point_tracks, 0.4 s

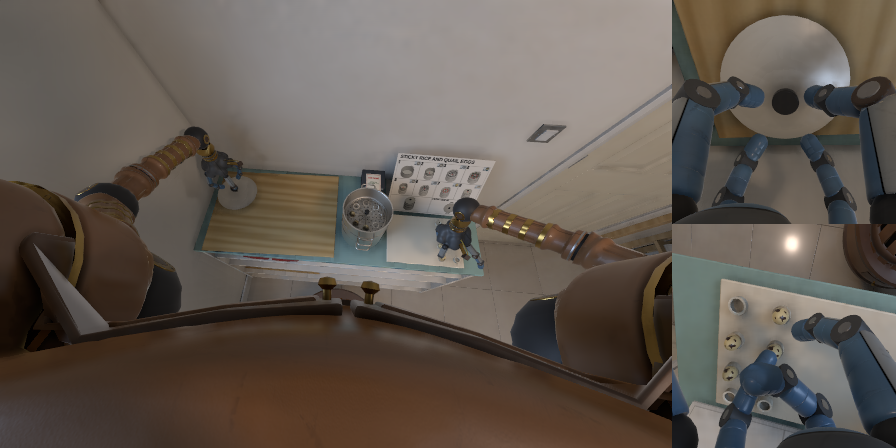R 479 112 980, 15 57 81, -74 -48 47, 96, tips 0 -141 158, 25 0 179, 0 -26 113, -25 0 179. L -520 -210 1098, 0 40 92, 64 71 -31, 64, tips 0 42 179, 41 0 179, 0 -41 179, -41 0 179. Base. Camera 1049, 0 -39 -92
0: (452.1, 234.1, 0.883)
1: (457.8, 255.8, 0.953)
2: (432.0, 241.7, 1.008)
3: (0.000, -0.141, 0.158)
4: (0.025, 0.000, 0.179)
5: (0.000, -0.026, 0.113)
6: (-0.025, 0.000, 0.179)
10: (217.0, 164.7, 0.988)
11: (233.1, 185.8, 1.085)
12: (224.7, 174.8, 1.111)
13: (0.000, 0.042, 0.179)
14: (0.041, 0.000, 0.179)
15: (0.000, -0.041, 0.179)
16: (-0.041, 0.000, 0.179)
base: (0.000, 0.000, 0.000)

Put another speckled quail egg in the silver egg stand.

0: (450.7, 235.0, 0.891)
1: (456.4, 256.3, 0.961)
2: (431.1, 242.4, 1.016)
10: (216.9, 164.7, 0.988)
11: (233.1, 185.9, 1.086)
12: (224.7, 174.8, 1.111)
14: (0.042, 0.000, 0.179)
16: (-0.042, 0.000, 0.179)
